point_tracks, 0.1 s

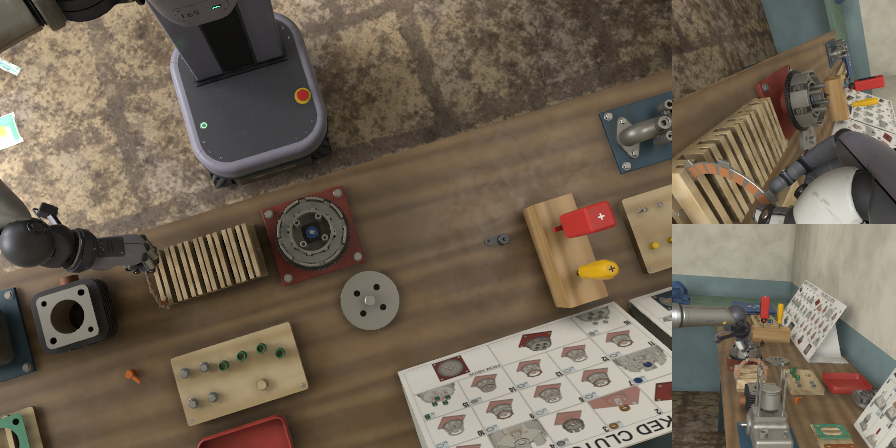R -319 68 998, 11 46 88, 95 -30 4, 5, tips 12 27 104, 13 52 105, 5 36 62, -8 34 55. Base. Camera 1122, 0 -11 -99
0: (111.3, 231.1, 0.892)
1: (135.8, 266.0, 0.997)
2: (150.0, 261.6, 0.998)
3: (0.012, 0.027, 0.104)
4: (0.013, 0.052, 0.105)
5: (0.005, 0.036, 0.062)
6: (-0.008, 0.034, 0.055)
base: (0.000, 0.000, 0.000)

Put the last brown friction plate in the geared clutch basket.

0: (112.5, 231.1, 0.897)
1: (136.6, 266.1, 1.002)
2: (150.9, 261.6, 1.003)
6: (-0.008, 0.034, 0.054)
